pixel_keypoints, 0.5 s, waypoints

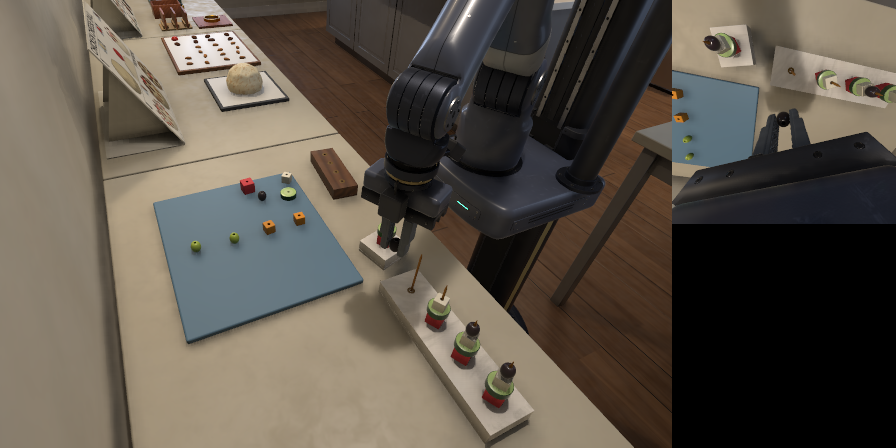R 89 29 623, -5 75 66, 81 42 -41, 18. Base. Camera 590, 5 -75 -66

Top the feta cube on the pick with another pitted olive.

R634467446601556452623572454
